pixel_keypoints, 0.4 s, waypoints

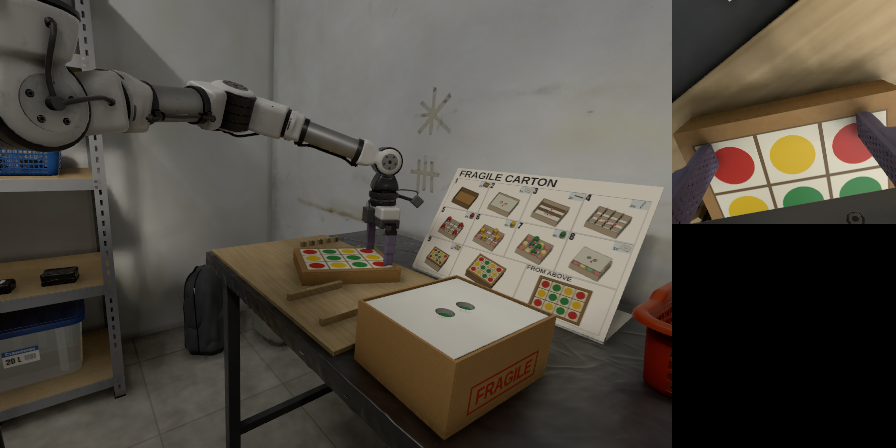R 106 70 843, -5 97 22, 25 23 -94, 110. Base. Camera 302, 6 -97 -22

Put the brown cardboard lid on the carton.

R534472493522531494540556493
